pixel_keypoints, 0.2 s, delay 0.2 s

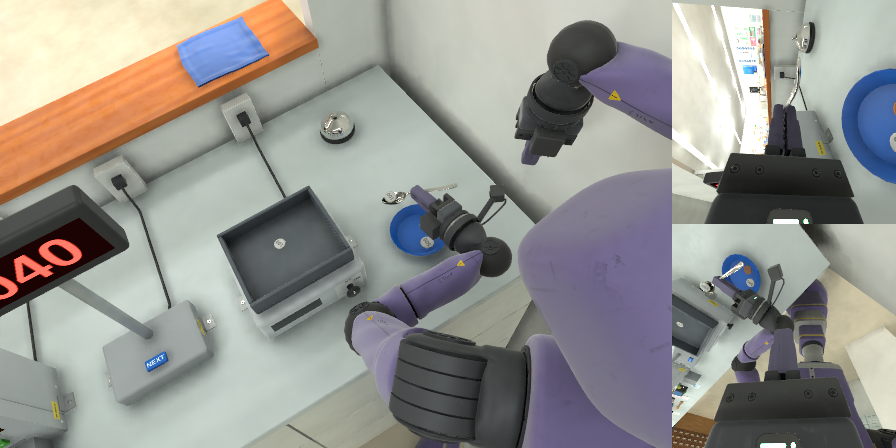R 268 -95 636, 8 45 89, 97 16 -17, 0. L 149 -54 838, -54 -60 59, 15 62 77, 2. Camera 827, -15 -51 -85

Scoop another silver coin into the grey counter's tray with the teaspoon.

R723305500 L606490460552443453550434457
